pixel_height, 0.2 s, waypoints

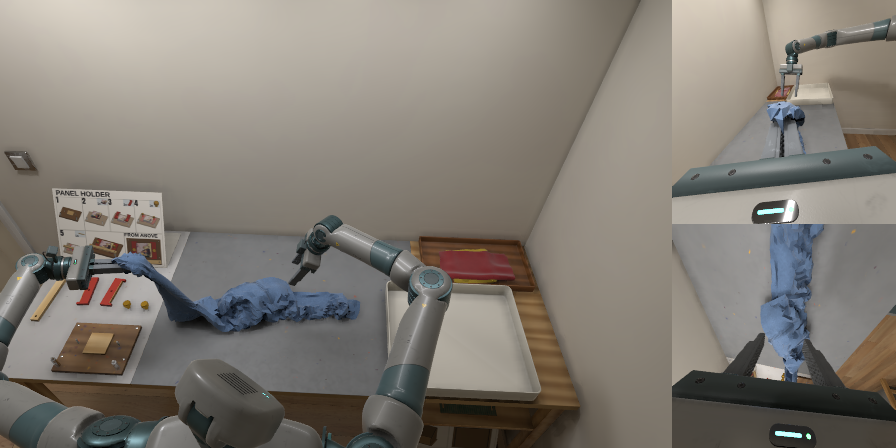R -118 1117 907, -43 89 14, -8 11 -99, 70. L -575 997 828, 96 17 22, 22 0 -98, 3. Base. Camera 1349, 1 70 71, 100 -2 0

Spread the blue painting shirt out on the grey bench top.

R312272233501499498500 L134264353500500500499 B500500500
